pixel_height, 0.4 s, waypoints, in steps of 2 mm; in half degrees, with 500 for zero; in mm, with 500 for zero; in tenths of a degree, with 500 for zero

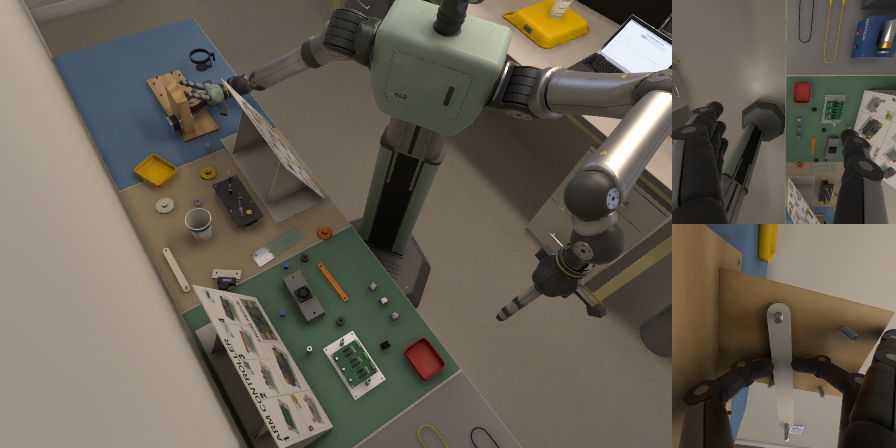R -446 1217 1242, -84 0 -55, 17 -95 -25, 17, tips 0 -20 128, 23 102 130, 0 15 130, -23 104 128. L 464 833 370, 0 100 0, -88 0 -48, 126, tips 0 76 145, 23 -74 147, 0 -74 147, -23 -74 147. Base. Camera 2160, 7 84 53, 100 -8 0

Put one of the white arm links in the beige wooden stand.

R183104472500500500515t500494501i500501499m500509500r500499501 L531298664
